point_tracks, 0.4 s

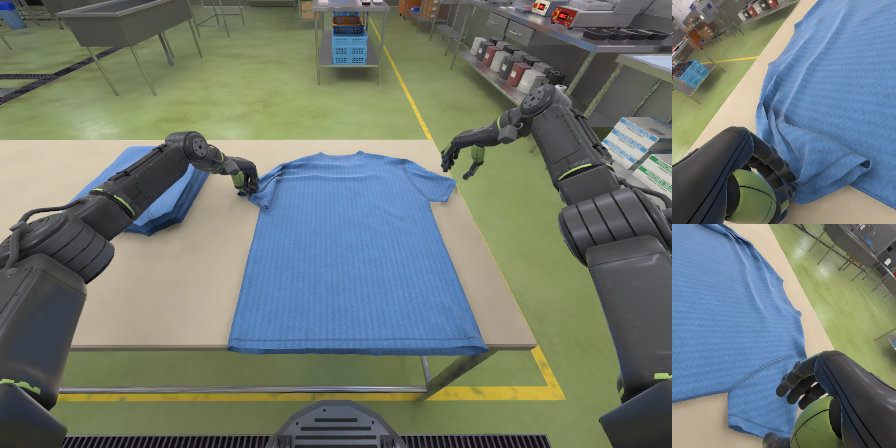R 326 -143 688, 1 68 74, -71 -52 48, 39, tips 15 20 124, 21 74 125, 4 74 125, -13 75 122, -28 76 110. L -255 -93 749, 0 68 74, -51 63 -58, 0, tips 16 -46 122, 20 -60 126, 4 -55 124, -12 -52 122, -28 -54 109. Base. Head 0 47. Camera 1302, 0 -68 -73
0: (473.3, 127.6, 0.600)
1: (466.2, 174.6, 0.674)
2: (445.8, 165.5, 0.702)
3: (0.015, 0.020, 0.124)
4: (0.021, 0.074, 0.125)
5: (0.004, 0.074, 0.125)
6: (-0.013, 0.075, 0.122)
7: (-0.028, 0.076, 0.110)
10: (236.9, 155.8, 0.661)
11: (246.0, 193.2, 0.743)
12: (250.8, 189.4, 0.755)
13: (0.016, -0.046, 0.122)
14: (0.020, -0.060, 0.126)
15: (0.004, -0.055, 0.124)
16: (-0.012, -0.052, 0.122)
17: (-0.028, -0.054, 0.109)
base: (0.000, 0.000, 0.000)
head: (-0.001, 0.821)

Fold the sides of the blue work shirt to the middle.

0: (472.9, 127.6, 0.600)
1: (466.0, 174.5, 0.674)
2: (445.5, 165.4, 0.703)
10: (230.6, 155.5, 0.659)
11: (241.2, 191.2, 0.747)
12: (246.4, 187.4, 0.757)
13: (0.019, -0.068, 0.110)
14: (0.020, -0.040, 0.118)
15: (0.004, -0.048, 0.121)
16: (-0.012, -0.051, 0.122)
head: (-0.001, 0.819)
